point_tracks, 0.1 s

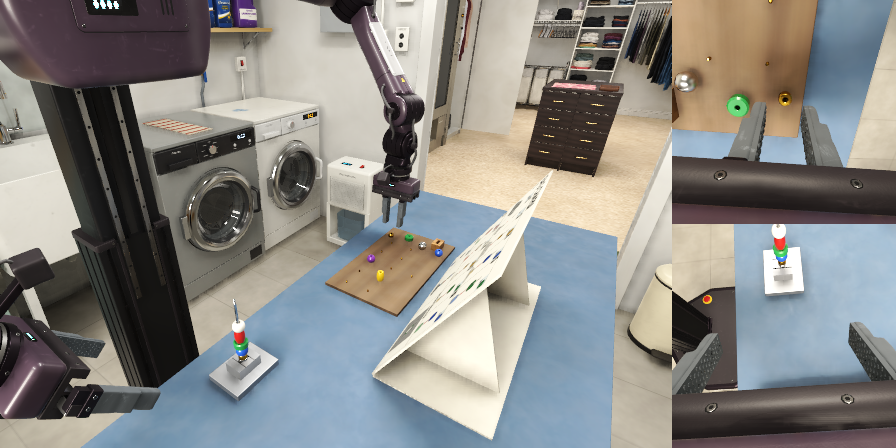R -250 168 427, 39 40 83, 81 27 -51, 110. L 150 -11 991, -1 88 47, -81 -28 51, 30. Base. Camera 510, 0 -88 -47
0: (-4.4, 359.7, 0.328)
1: (88.2, 345.2, 0.460)
2: (147.1, 399.8, 0.394)
10: (395.8, 176.2, 0.934)
11: (383.6, 216.4, 1.004)
12: (400.4, 221.6, 0.978)
base: (0.000, 0.000, 0.000)

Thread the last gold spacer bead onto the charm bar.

0: (-5.0, 359.8, 0.327)
1: (87.8, 345.2, 0.460)
2: (146.7, 399.8, 0.394)
10: (395.2, 182.0, 0.943)
11: (383.3, 221.4, 1.013)
12: (400.0, 226.7, 0.987)
